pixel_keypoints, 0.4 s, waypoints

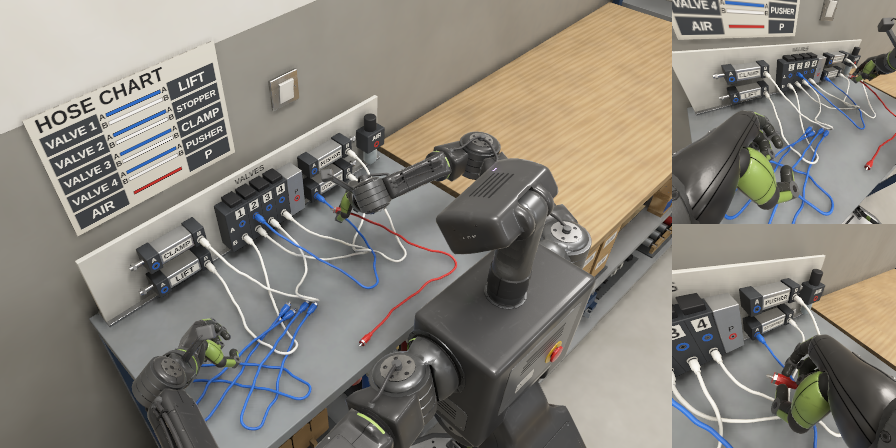R 10 -26 1469, -40 57 72, 26 -68 69, 3, tips 18 33 107, 19 58 108, 7 45 62, -10 43 55, -22 42 51. L -194 233 1152, 62 30 72, 46 61 -65, 14, tips 17 -26 106, 17 -67 107, 6 -44 75, -10 -40 66, -21 -39 59. Base. Camera 1147, -4 -71 -70

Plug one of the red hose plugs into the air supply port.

R531401522511445530514439526t501507497i501491494m500499501r501500500l500500500 L348665500402692499395670502t500500499i499500500m500500500r500500500l500500500 B500500501
